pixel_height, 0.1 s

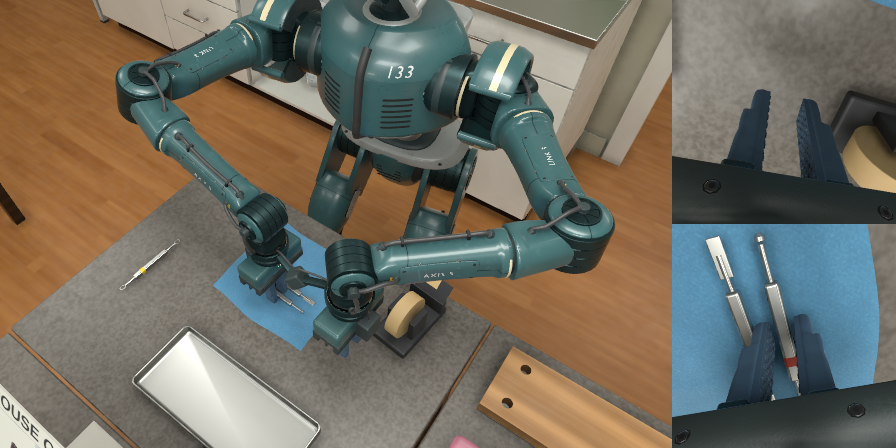R -119 863 534, 1 100 -1, -62 -1 -78, 16. L 10 796 397, 0 100 0, 62 0 78, 22. Base. Camera 877, -1 78 62, 100 1 0

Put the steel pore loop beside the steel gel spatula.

R274287023500502500512 B500500500
